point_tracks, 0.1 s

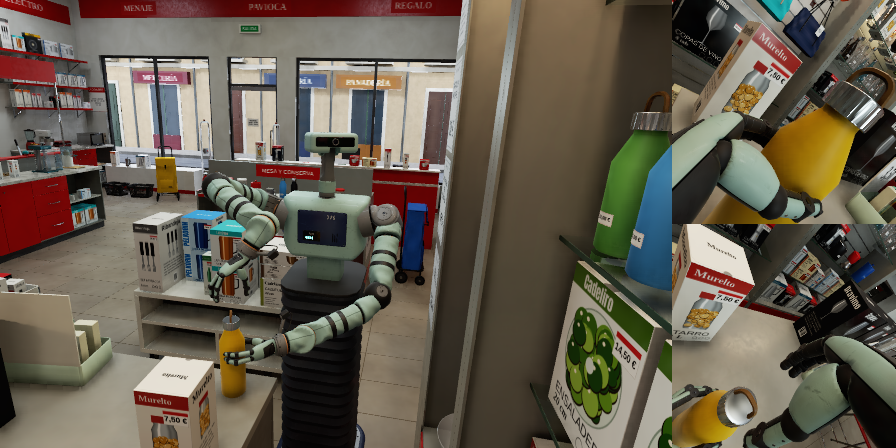R -282 192 1064, -4 96 28, -86 11 -49, 69, tips 13 -1 105, 18 79 105, 3 80 105. L -287 350 1104, -98 -1 19, 19 -26 95, 59, tips 15 -4 105, 19 -76 105, 4 -76 105. Camera 788, 3 -96 -27
0: (228.8, 252.4, 1.031)
1: (246.5, 290.9, 1.086)
2: (214.0, 297.5, 1.042)
3: (0.013, -0.001, 0.105)
4: (0.018, 0.079, 0.105)
5: (0.003, 0.080, 0.105)
10: (273.3, 350.8, 1.081)
11: (238.5, 340.1, 1.142)
12: (226.3, 355.9, 1.067)
13: (0.015, -0.004, 0.105)
14: (0.019, -0.076, 0.105)
15: (0.004, -0.076, 0.105)

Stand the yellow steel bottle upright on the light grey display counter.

0: (229.5, 255.4, 1.030)
1: (247.3, 293.9, 1.085)
2: (214.7, 300.5, 1.042)
3: (0.013, -0.002, 0.104)
4: (0.018, 0.079, 0.106)
5: (0.003, 0.081, 0.105)
10: (273.5, 351.6, 1.082)
11: (238.8, 340.9, 1.143)
12: (226.4, 357.2, 1.067)
13: (0.013, -0.002, 0.105)
14: (0.018, -0.077, 0.105)
15: (0.003, -0.077, 0.105)
